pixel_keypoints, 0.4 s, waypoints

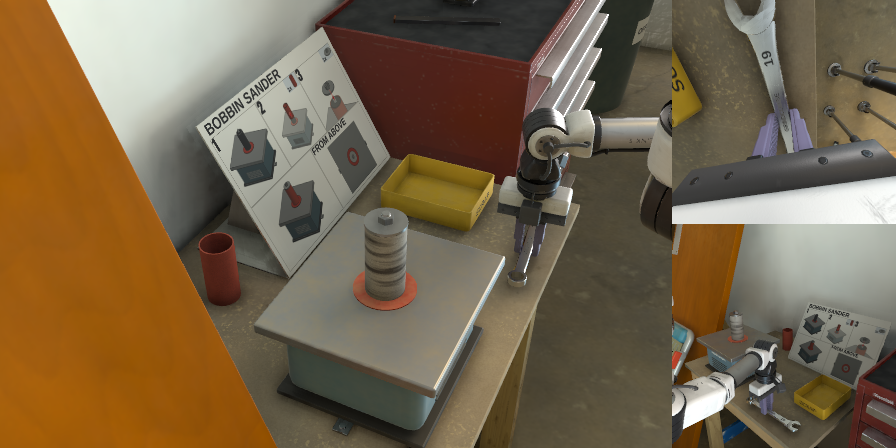R 331 38 1330, 3 79 61, 92 21 -32, 19. Base. Camera 877, -3 -79 -61

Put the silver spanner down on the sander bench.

R697455506682538503694541508 B500500500
